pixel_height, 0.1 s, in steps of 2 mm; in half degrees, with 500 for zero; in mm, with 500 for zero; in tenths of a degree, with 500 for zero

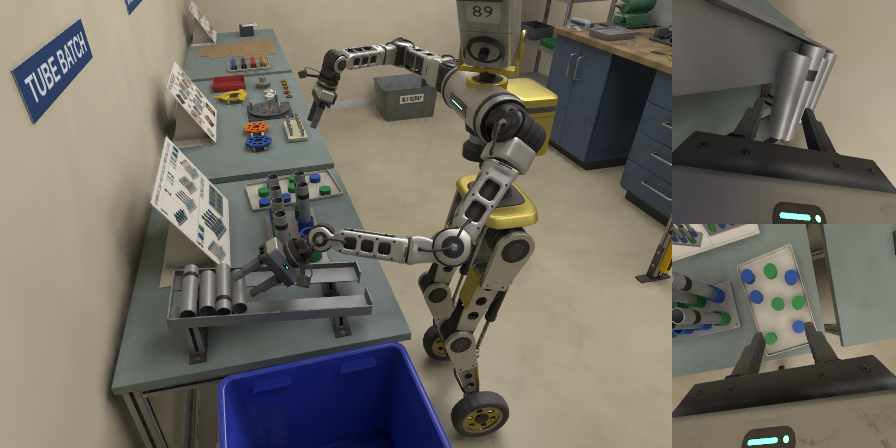R -103 598 1527, -41 91 -9, -20 0 98, 56. L -237 725 848, -86 47 -18, -46 -88 -9, 53. Base. Camera 1665, -2 55 83, 100 4 0

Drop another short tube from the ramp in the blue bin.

R312120533 L239286466500500500500 B500500500
